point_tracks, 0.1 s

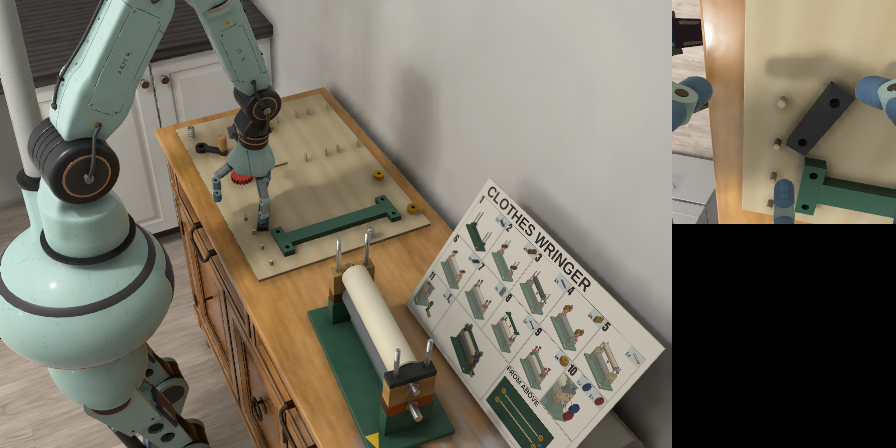R -187 -52 1546, -15 74 65, 99 9 12, 109, tips 0 -62 146, 54 31 146, -54 32 146. Base. Camera 1061, 1 -74 -67
0: (251.2, 152.8, 1.468)
1: (216.3, 195.4, 1.538)
2: (277.3, 201.2, 1.554)
3: (0.000, -0.062, 0.146)
4: (0.054, 0.031, 0.146)
5: (-0.054, 0.032, 0.146)
base: (0.000, 0.000, 0.000)

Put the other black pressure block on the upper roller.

0: (251.3, 153.6, 1.470)
1: (216.7, 196.1, 1.541)
2: (277.5, 201.6, 1.557)
3: (0.000, -0.063, 0.146)
5: (-0.054, 0.031, 0.146)
